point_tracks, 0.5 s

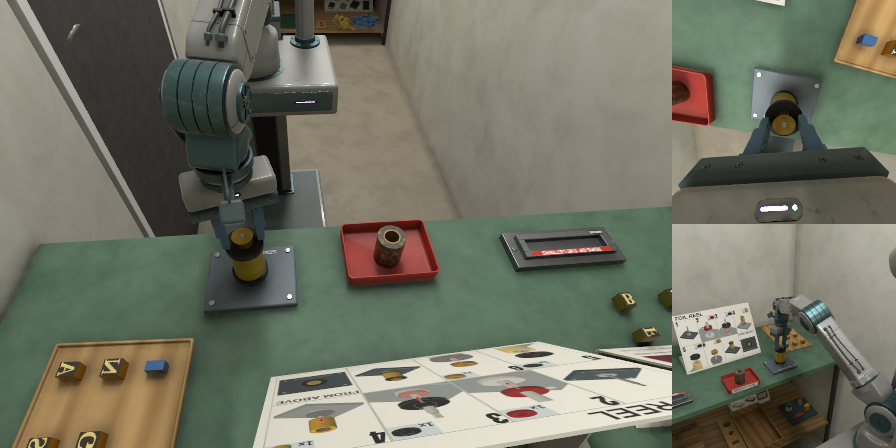R -138 16 544, -4 64 77, -93 27 -27, 40. Camera 562, 4 -64 -77
0: (225.9, 173.7, 0.451)
1: (261.1, 228.5, 0.552)
2: (220.4, 239.6, 0.536)

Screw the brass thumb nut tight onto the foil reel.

0: (226.8, 173.9, 0.451)
1: (245.5, 218.5, 0.563)
2: (237.3, 250.5, 0.525)
